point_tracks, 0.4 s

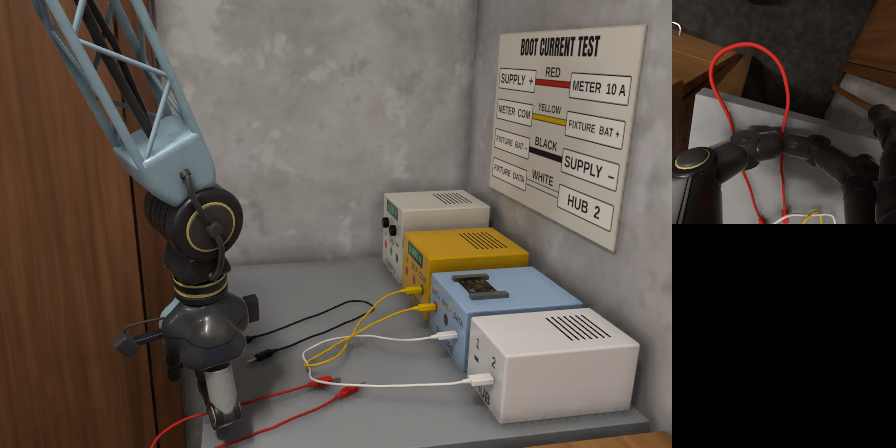R -156 234 749, -1 89 46, -45 -42 79, 0, tips 0 -11 159, 30 95 177, 0 6 162, -30 95 176. Camera 1261, 0 -96 -28
0: (205.2, 330.7, 0.694)
1: (215.7, 411.3, 0.741)
2: (211.3, 400.9, 0.757)
3: (0.000, -0.011, 0.159)
4: (0.030, 0.095, 0.177)
5: (0.000, 0.006, 0.162)
6: (-0.030, 0.095, 0.176)

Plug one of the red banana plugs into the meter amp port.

0: (199.0, 333.3, 0.688)
1: (209.0, 414.7, 0.735)
2: (204.6, 404.2, 0.751)
3: (0.000, -0.004, 0.155)
4: (0.030, 0.094, 0.177)
5: (0.000, -0.007, 0.154)
